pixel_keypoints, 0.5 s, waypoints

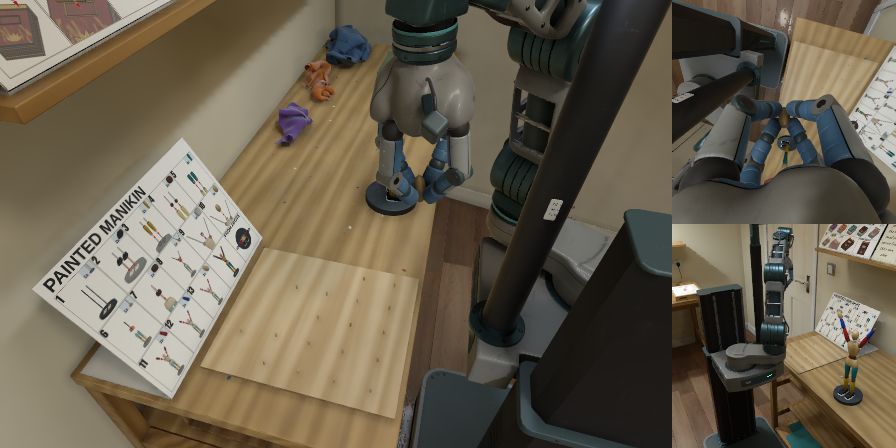R 101 -48 523, 11 73 67, -67 -45 59, 15, tips 0 -16 157, 17 0 158, 0 17 158, -17 0 157. Base. Camera 758, 0 -73 -68

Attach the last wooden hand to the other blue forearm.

R586299502589444509576433493t500502499i497500499m500497499r502500499 B634500500
